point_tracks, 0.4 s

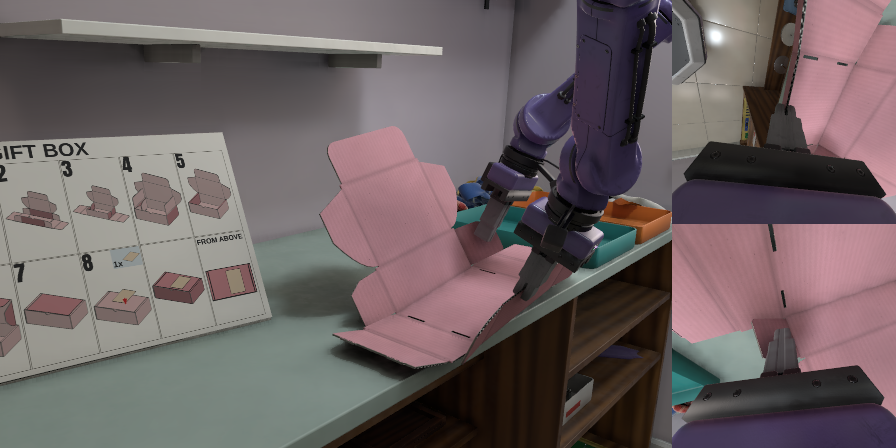R 260 14 1120, -37 87 33, -63 3 -78, 0. L 268 89 900, -27 79 55, -71 -55 44, 2. Base. Camera 1166, 2 -97 -23
0: (515.7, 169.5, 1.080)
1: (486.5, 230.8, 1.128)
2: (481.4, 231.3, 1.112)
10: (565.6, 218.5, 0.835)
11: (519.1, 281.9, 0.905)
12: (532.5, 291.3, 0.895)
base: (0.000, 0.000, 0.000)

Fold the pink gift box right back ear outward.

0: (504.9, 174.2, 1.122)
1: (477.2, 233.2, 1.170)
2: (472.1, 233.7, 1.155)
10: (565.5, 218.6, 0.834)
11: (519.7, 282.4, 0.904)
12: (531.7, 290.8, 0.896)
